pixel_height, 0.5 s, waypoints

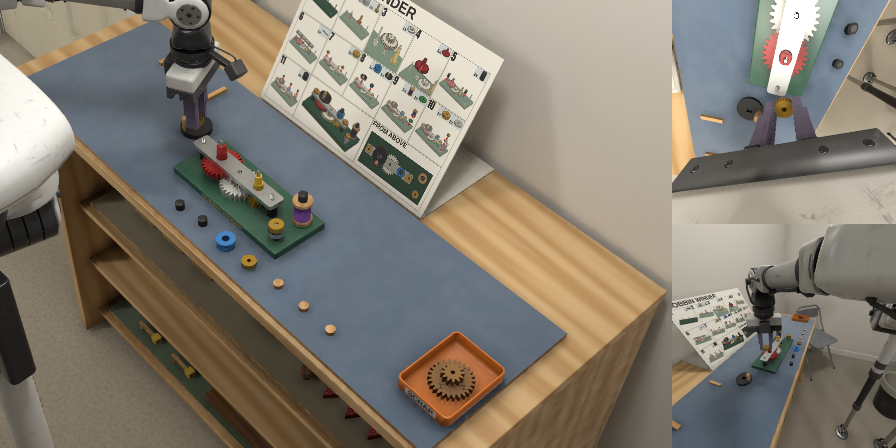R -175 1110 1304, 0 100 0, -31 0 -95, 22. Base. Camera 1235, 4 72 69, 100 -5 0

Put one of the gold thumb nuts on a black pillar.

R202118113500497500494
